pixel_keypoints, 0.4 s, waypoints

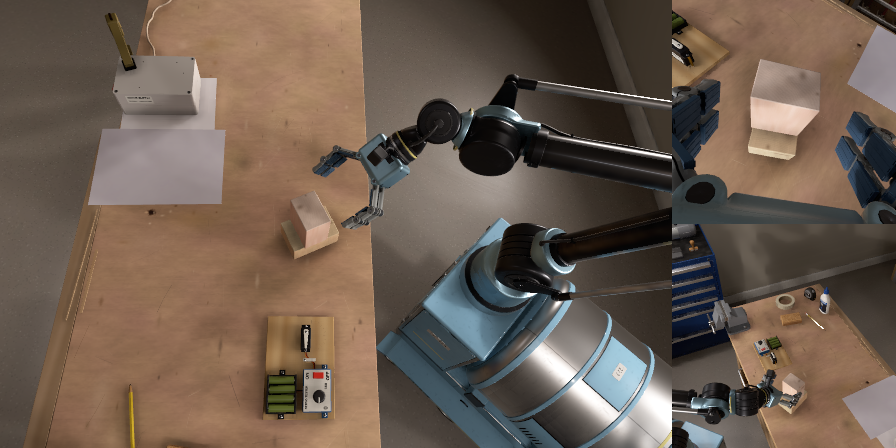R -6 -49 879, -76 54 36, -44 -83 33, 119. Camera 938, 9 -40 -91

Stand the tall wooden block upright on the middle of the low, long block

R571374461537475461505389463
